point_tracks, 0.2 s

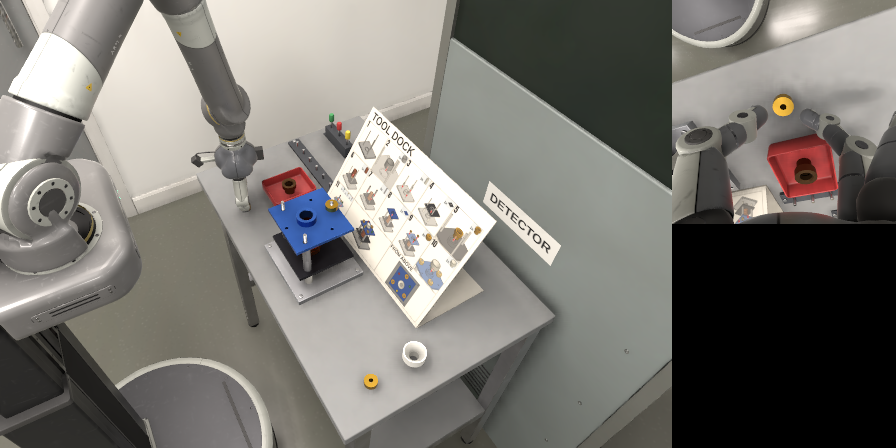R -237 -72 1294, 0 66 75, -17 -74 65, 37, tips 0 -31 175, 30 124 157, 0 29 178, -30 125 157. Base. Camera 1792, -1 -66 -75
0: (235.9, 159.8, 1.204)
1: (243.4, 203.0, 1.275)
2: (242.3, 187.4, 1.312)
3: (0.000, -0.031, 0.175)
4: (0.030, 0.124, 0.157)
5: (0.000, 0.029, 0.178)
6: (-0.030, 0.125, 0.157)
base: (0.000, 0.000, 0.000)

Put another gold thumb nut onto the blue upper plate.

0: (236.1, 160.3, 1.204)
1: (243.6, 203.4, 1.276)
2: (242.6, 187.7, 1.313)
4: (0.030, 0.125, 0.157)
6: (-0.030, 0.126, 0.156)
